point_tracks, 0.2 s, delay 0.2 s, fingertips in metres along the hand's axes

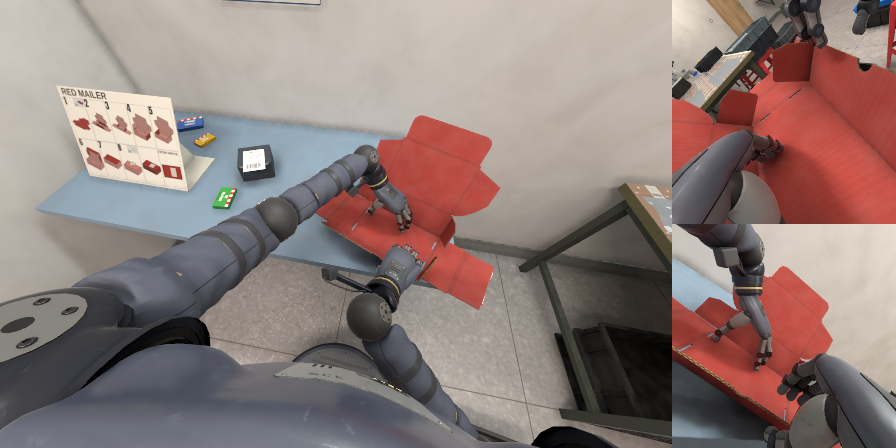R 142 104 563, 24 25 94, 53 -84 9, 39, tips 15 20 124, 21 74 126, 4 74 125, -12 75 121, -28 77 109. L 165 -9 730, 3 58 81, -83 -44 34, 96, tips 16 11 122, 21 -106 124, 4 -106 125, -12 -107 121, -28 -105 102. Base. Camera 1406, 0 -58 -82
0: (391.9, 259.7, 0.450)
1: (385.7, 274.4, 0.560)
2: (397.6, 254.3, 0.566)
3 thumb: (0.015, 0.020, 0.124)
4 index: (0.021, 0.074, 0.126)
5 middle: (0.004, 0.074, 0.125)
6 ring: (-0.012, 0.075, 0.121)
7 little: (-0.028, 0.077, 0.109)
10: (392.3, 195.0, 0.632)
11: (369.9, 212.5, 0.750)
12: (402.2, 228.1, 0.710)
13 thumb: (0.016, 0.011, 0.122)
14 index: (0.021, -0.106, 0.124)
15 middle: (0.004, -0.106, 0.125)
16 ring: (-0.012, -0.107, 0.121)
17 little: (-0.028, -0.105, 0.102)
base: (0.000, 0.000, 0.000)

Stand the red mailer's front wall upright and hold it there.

0: (392.9, 258.7, 0.467)
1: (386.6, 273.3, 0.577)
2: (398.3, 253.5, 0.583)
5 middle: (0.004, 0.075, 0.125)
7 little: (-0.027, 0.077, 0.109)
10: (390.6, 197.3, 0.642)
11: (369.8, 215.3, 0.757)
12: (399.2, 229.5, 0.720)
13 thumb: (0.018, 0.009, 0.123)
15 middle: (0.004, -0.103, 0.126)
16 ring: (-0.013, -0.107, 0.121)
